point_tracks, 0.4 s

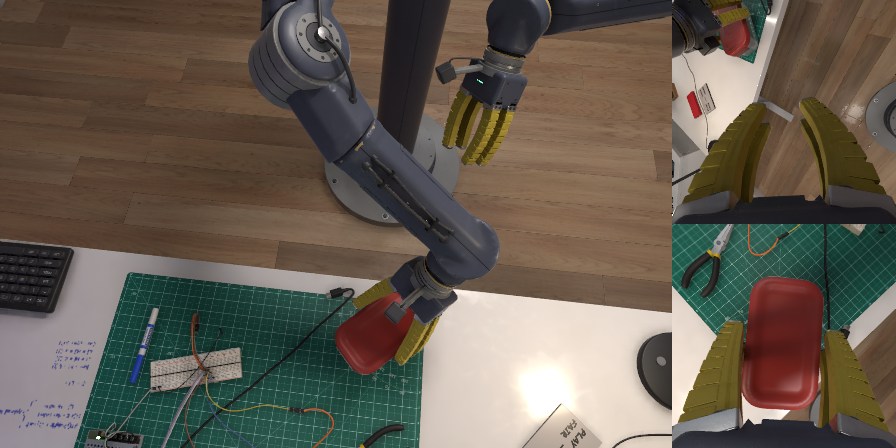R 82 185 805, -44 64 63, -59 -74 33, 93. L 229 -127 813, -22 80 55, -35 -59 72, 41. Camera 882, -2 -39 -92
0: (419.6, 290.4, 0.729)
1: (402.1, 354.2, 0.786)
2: (362.2, 302.2, 0.824)
10: (490.4, 86.6, 0.747)
11: (453.8, 143.8, 0.835)
12: (472.9, 160.2, 0.791)

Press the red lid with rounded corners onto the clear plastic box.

0: (418.5, 291.8, 0.740)
1: (399.0, 351.9, 0.798)
2: (364.1, 306.4, 0.832)
10: (490.4, 86.9, 0.747)
11: (454.0, 144.2, 0.835)
12: (472.8, 160.4, 0.791)
